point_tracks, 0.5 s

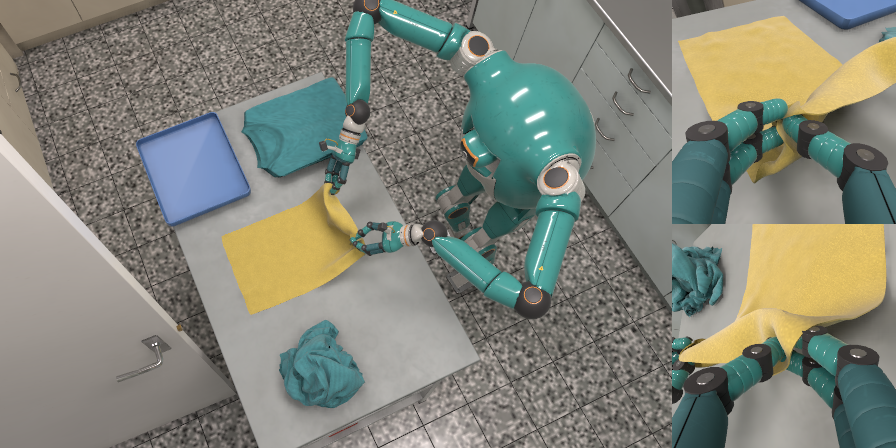R -9 -105 1867, -30 91 27, -40 -38 84, 0, tips 0 -6 147, 12 4 147, -12 4 148. L 61 44 1805, -85 8 52, 17 -90 40, 0, tips 0 8 146, 12 -6 148, -12 -6 147. Base. Camera 1794, -1 -40 -92
0: (344.4, 149.0, 1.835)
1: (333.3, 188.5, 1.859)
2: (330.6, 186.3, 1.875)
3: (0.000, -0.006, 0.147)
4: (0.012, 0.004, 0.147)
5: (-0.012, 0.004, 0.148)
10: (394.4, 235.6, 1.742)
11: (357.1, 235.2, 1.809)
12: (356.0, 241.5, 1.801)
13: (0.000, 0.008, 0.146)
14: (0.012, -0.006, 0.148)
15: (-0.012, -0.006, 0.147)
base: (0.000, 0.000, 0.000)

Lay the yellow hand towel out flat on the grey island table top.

0: (356.9, 148.9, 1.868)
1: (345.6, 187.6, 1.894)
2: (342.8, 185.3, 1.910)
3: (0.000, 0.013, 0.136)
4: (0.012, -0.011, 0.140)
5: (-0.012, -0.012, 0.140)
10: (405.8, 234.7, 1.776)
11: (368.7, 233.7, 1.843)
12: (367.7, 240.1, 1.835)
13: (0.000, -0.011, 0.136)
14: (0.012, 0.010, 0.140)
15: (-0.012, 0.008, 0.140)
